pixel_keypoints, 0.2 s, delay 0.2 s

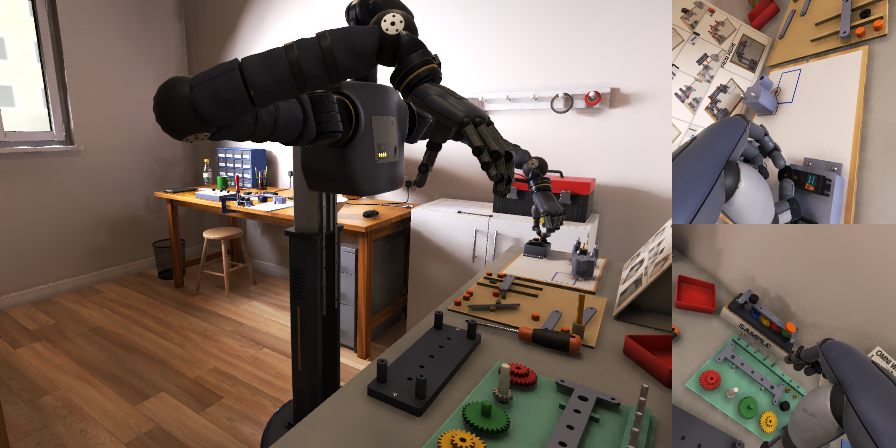R 171 -57 576, 0 97 23, 81 13 -57, 96, tips 15 -12 123, 21 106 124, 4 106 125, -13 107 122, -28 104 102. L 620 40 1256, 1 97 25, -7 -25 97, 5, tips 17 -32 107, 18 -60 108, 7 -44 65, -10 -43 57, -22 -41 52. Base. Camera 388, 0 -97 -22

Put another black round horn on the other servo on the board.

R628302500t500500500 L707465502701521499704524506t500497498i501505498m500500500r500501500l501501501 B500500500
